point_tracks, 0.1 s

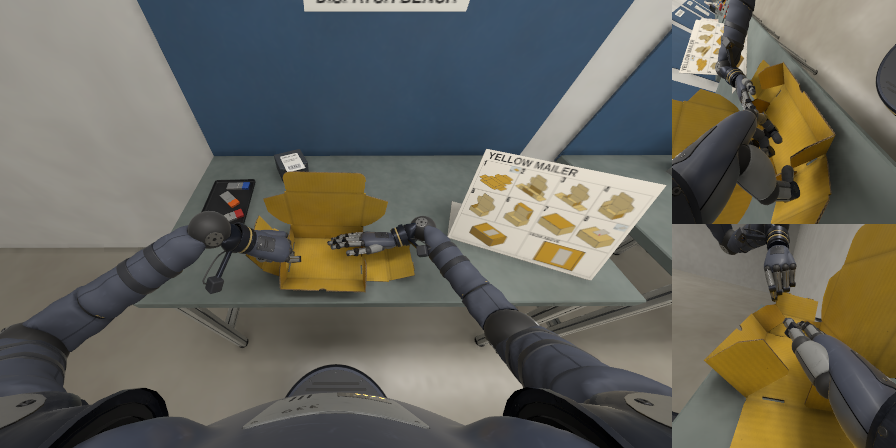R 65 124 695, -48 78 40, -87 -45 -19, 29, tips 55 104 74, 26 143 97, 4 153 102, -18 145 97, -40 123 85. L -152 100 616, -6 36 93, -100 -5 -4, 20, tips 16 -22 106, 17 -71 108, 6 -43 74, -10 -40 66, -21 -39 59. Base. Head 0 52. Camera 646, 0 -62 -78
0: (377.6, 233.7, 0.646)
1: (362.7, 266.3, 0.699)
2: (349.1, 259.7, 0.690)
3: (0.055, 0.104, 0.074)
4: (0.026, 0.143, 0.097)
5: (0.004, 0.153, 0.102)
6: (-0.018, 0.145, 0.097)
7: (-0.040, 0.123, 0.085)
10: (270.5, 248.5, 0.504)
11: (272.3, 259.2, 0.615)
12: (287.1, 259.9, 0.617)
13: (0.016, -0.022, 0.106)
14: (0.017, -0.071, 0.108)
15: (0.006, -0.043, 0.074)
16: (-0.010, -0.040, 0.066)
17: (-0.021, -0.039, 0.059)
base: (0.000, 0.000, 0.000)
head: (-0.001, 0.899)

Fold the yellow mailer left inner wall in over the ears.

0: (377.2, 235.1, 0.656)
1: (362.8, 268.3, 0.703)
2: (349.2, 261.5, 0.695)
3: (0.056, 0.104, 0.074)
6: (-0.018, 0.145, 0.098)
7: (-0.040, 0.123, 0.086)
10: (271.4, 248.3, 0.507)
11: (273.0, 259.1, 0.618)
12: (287.8, 259.7, 0.620)
15: (0.006, -0.044, 0.075)
16: (-0.010, -0.041, 0.065)
17: (-0.021, -0.039, 0.060)
